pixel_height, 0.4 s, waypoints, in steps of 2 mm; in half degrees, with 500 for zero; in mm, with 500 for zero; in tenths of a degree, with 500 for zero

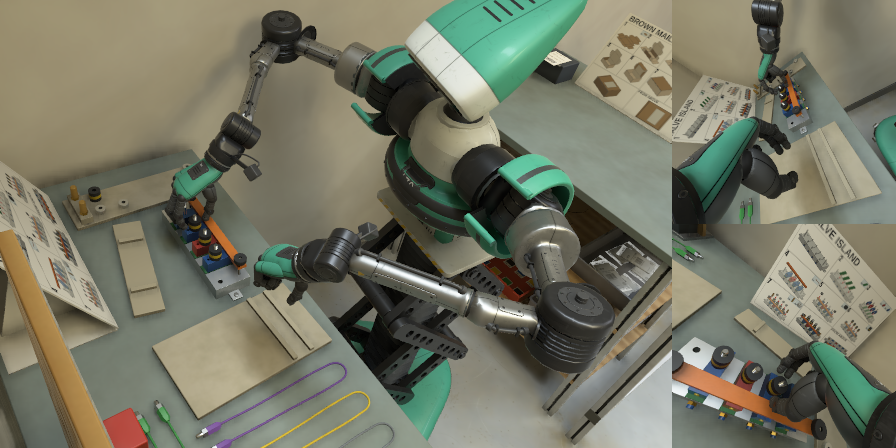R -164 866 882, 0 100 -1, -86 -1 -52, 35, tips 15 21 125, 24 71 126, 7 71 126, -10 40 61, -22 40 55. L 33 789 650, -2 100 0, 72 1 -69, 34, tips 15 -23 124, 23 -71 125, 6 -71 125, -10 -40 66, -21 -39 60. Base. Camera 1801, 11 68 72, 99 -16 0

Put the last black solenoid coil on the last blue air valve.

R190205484500503500499t500501500i500500500m500501500r500500504l501500503 L281289506t500500500i500500500r500500500l499500499
